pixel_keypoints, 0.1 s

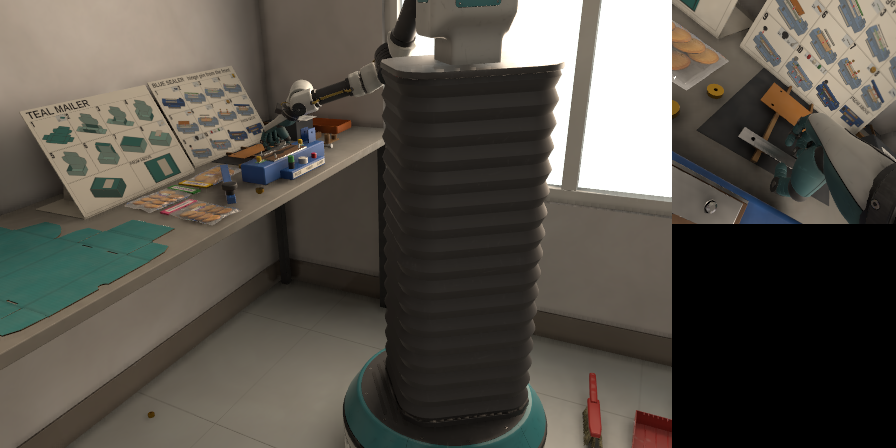R -197 -236 1847, 5 92 38, -87 -15 46, 16, tips 17 25 107, 17 69 107, 7 44 74, -10 40 66, -22 39 60. Base. Camera 1277, -5 -92 -38

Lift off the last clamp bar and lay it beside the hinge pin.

R436329488443384490436382487t500500500i500500501m500500500r500500500l501500500 B500500500
